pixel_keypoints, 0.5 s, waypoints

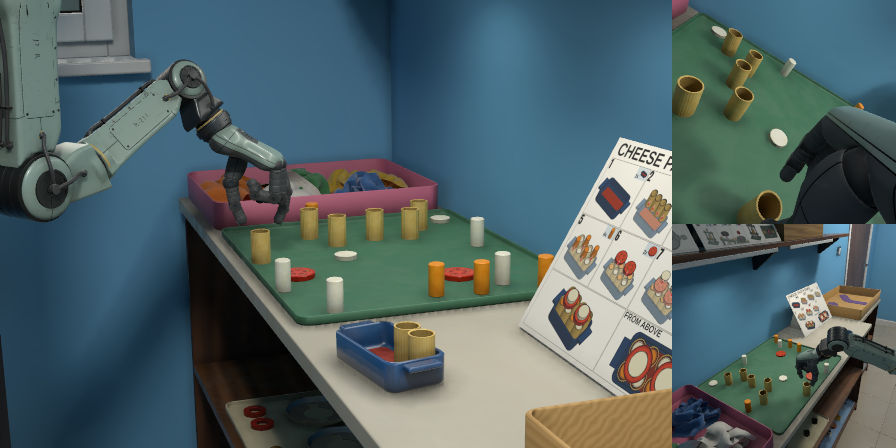R -132 -16 1886, 2 97 23, 100 -2 -1, 28, tips 20 24 148, 20 88 150, 8 52 89, -13 48 79. Base. Camera 501, -2 -97 -23

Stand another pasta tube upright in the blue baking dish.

R420410503408511503438510503t500500500i500499500m500500499r500500500
